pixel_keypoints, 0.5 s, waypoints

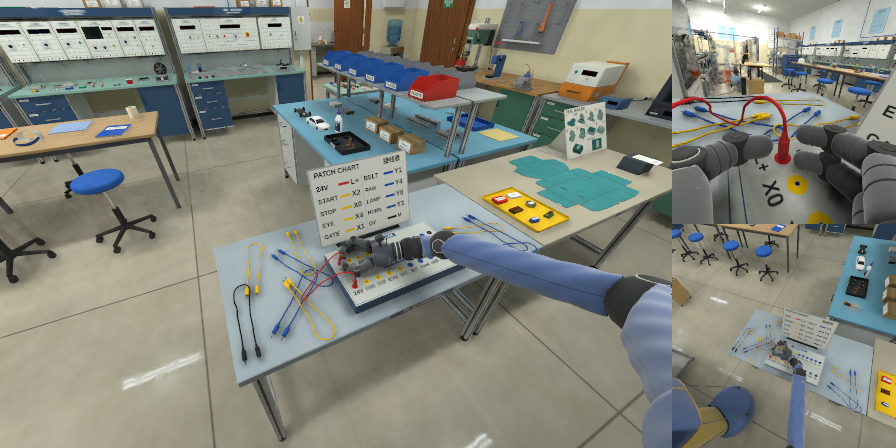R 16 121 949, -98 16 12, -1 -63 78, 22, tips 0 -23 158, 15 21 160, -15 21 160. Base. Head -5 38. Camera 753, 0 -78 -62

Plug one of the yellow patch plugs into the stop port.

R575476368538499390537490384t500499500i500500500m500500500 B500500500
